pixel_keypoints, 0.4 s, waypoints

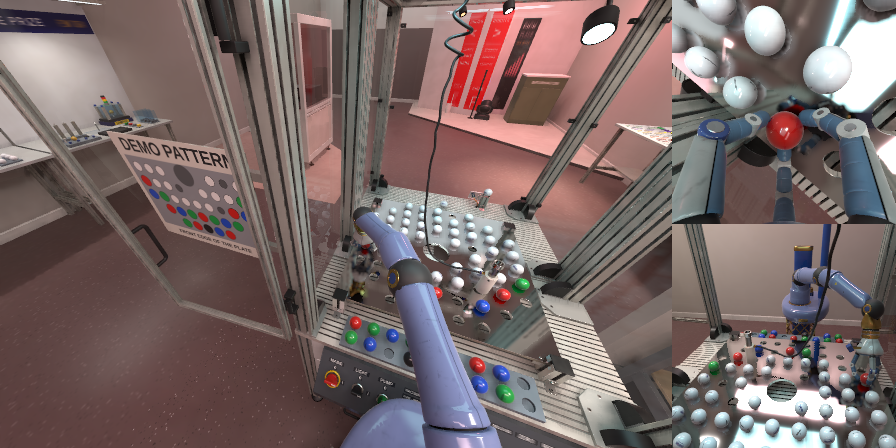R 131 88 998, 14 45 88, -31 87 -39, 38, tips 0 -27 146, 25 14 146, -22 13 145. Base. Head 20 39. Camera 778, 0 -78 -63

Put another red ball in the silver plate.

R527511500530517502526539497t500497500i502501500m497502500 B500500500 E499500
